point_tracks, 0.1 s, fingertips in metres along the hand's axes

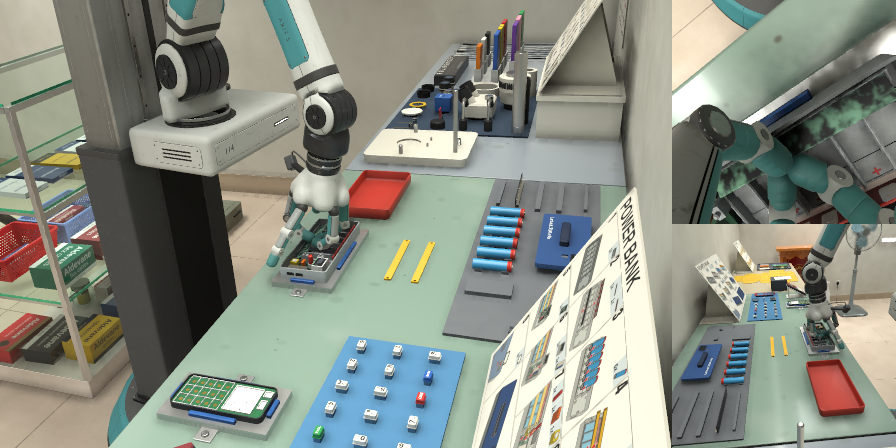R -41 34 1217, -12 86 49, 94 26 -22, 1, tips 0 -6 131, 108 -35 134, 6 7 133, -6 7 133, -108 -35 133. Base. Camera 1343, -7 -90 -44
0: (320.0, 182.8, 1.158)
1: (307.2, 240.3, 1.220)
2: (317.9, 243.4, 1.215)
3 thumb: (0.000, -0.006, 0.131)
4 index: (0.108, -0.035, 0.134)
5 middle: (0.006, 0.007, 0.133)
6 ring: (-0.006, 0.007, 0.133)
7 little: (-0.108, -0.035, 0.133)
base: (0.000, 0.000, 0.000)

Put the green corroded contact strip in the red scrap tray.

0: (319.0, 182.1, 1.159)
1: (306.3, 239.5, 1.220)
2: (316.6, 242.5, 1.216)
3 thumb: (0.000, -0.004, 0.129)
4 index: (0.102, -0.033, 0.139)
5 middle: (0.002, 0.004, 0.129)
6 ring: (-0.002, 0.003, 0.129)
7 little: (-0.102, -0.033, 0.138)
